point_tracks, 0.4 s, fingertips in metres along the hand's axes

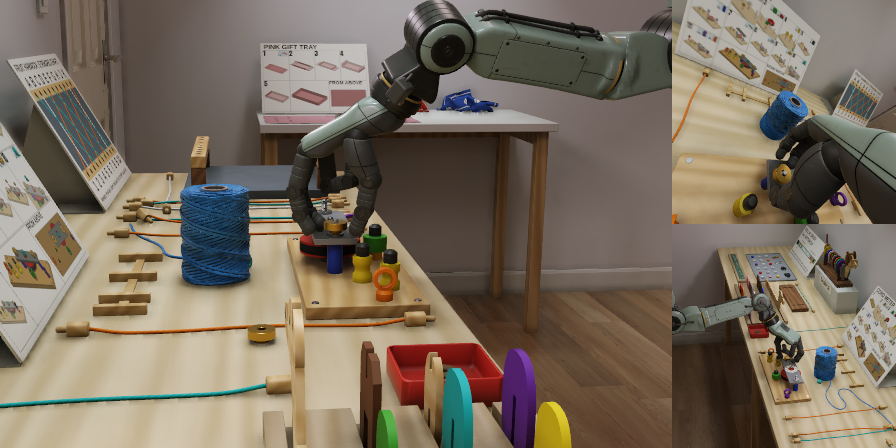R -1 -2 1128, -1 98 21, -91 -9 40, 38, tips 18 28 148, 33 87 149, 7 84 148, -13 49 74. Camera 318, 1 -98 -21
0: (334.7, 125.9, 1.102)
1: (355.3, 223.2, 1.116)
2: (313.3, 218.9, 1.139)
3 thumb: (0.018, 0.028, 0.148)
4 index: (0.033, 0.087, 0.149)
5 middle: (0.007, 0.084, 0.148)
6 ring: (-0.013, 0.049, 0.074)

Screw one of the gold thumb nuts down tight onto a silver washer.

0: (334.5, 125.8, 1.102)
1: (355.5, 223.2, 1.116)
2: (313.0, 218.9, 1.140)
3 thumb: (0.020, 0.027, 0.149)
4 index: (0.031, 0.086, 0.150)
5 middle: (0.008, 0.085, 0.150)
6 ring: (-0.013, 0.048, 0.079)
